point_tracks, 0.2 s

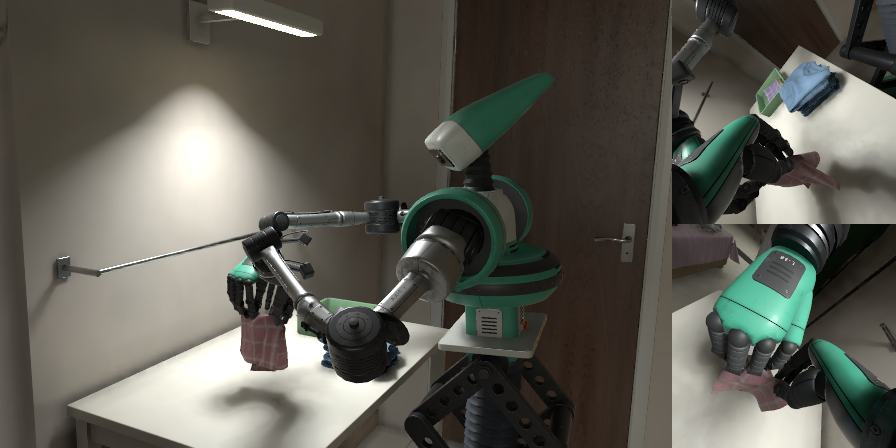R -193 203 1371, -4 99 13, -47 10 -88, 0, tips 15 36 125, 21 51 126, 4 50 126, -13 47 122, -28 49 109. L -122 210 1334, -19 94 29, -47 17 -86, 0, tips 13 -37 125, 21 -54 126, 4 -50 127, -12 -47 121, -27 -49 109. Base. Camera 1414, 1 -99 -15
0: (251.8, 260.1, 1.355)
1: (253.5, 310.6, 1.379)
2: (248.2, 312.6, 1.362)
3: (0.015, 0.036, 0.125)
4: (0.021, 0.051, 0.126)
5: (0.004, 0.050, 0.126)
6: (-0.013, 0.047, 0.122)
7: (-0.028, 0.049, 0.109)
10: (289.3, 267.8, 1.299)
11: (278.0, 318.6, 1.325)
12: (283.0, 315.8, 1.343)
13: (0.013, -0.037, 0.125)
14: (0.021, -0.054, 0.126)
15: (0.004, -0.050, 0.127)
16: (-0.012, -0.047, 0.121)
17: (-0.027, -0.049, 0.109)
base: (0.000, 0.000, 0.000)

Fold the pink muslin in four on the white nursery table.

0: (251.1, 255.7, 1.375)
1: (252.8, 305.5, 1.400)
2: (247.7, 307.4, 1.382)
3: (0.017, 0.055, 0.118)
4: (0.020, 0.041, 0.121)
5: (0.005, 0.045, 0.123)
6: (-0.013, 0.048, 0.122)
10: (288.1, 262.7, 1.319)
11: (276.9, 312.7, 1.346)
12: (281.8, 310.1, 1.363)
13: (0.016, -0.056, 0.118)
14: (0.020, -0.044, 0.122)
15: (0.004, -0.042, 0.123)
16: (-0.012, -0.048, 0.122)
